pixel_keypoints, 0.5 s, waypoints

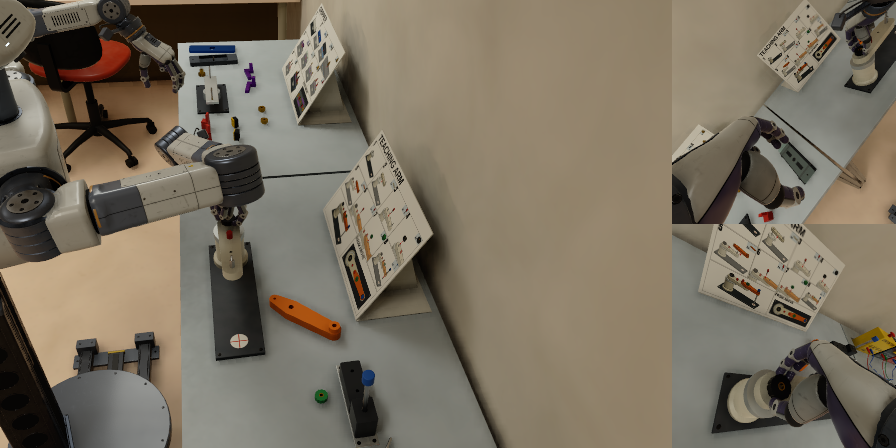R -265 -15 1477, -6 75 65, 97 20 -15, 29, tips 15 24 124, 24 69 125, 6 68 125, -10 43 56, -22 41 51. L -474 -378 1643, -6 76 65, -99 -14 8, 65, tips 15 -7 125, 24 -87 126, 7 -87 126, -10 -41 66, -22 -39 60. Base. Camera 1119, 6 -76 -65

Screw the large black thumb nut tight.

R389427498379491487404481509t500493500i500507500m500508500r500498506l500498505 L320229500312289500340295500t500500500i500500500m500499500r500500500l500500500
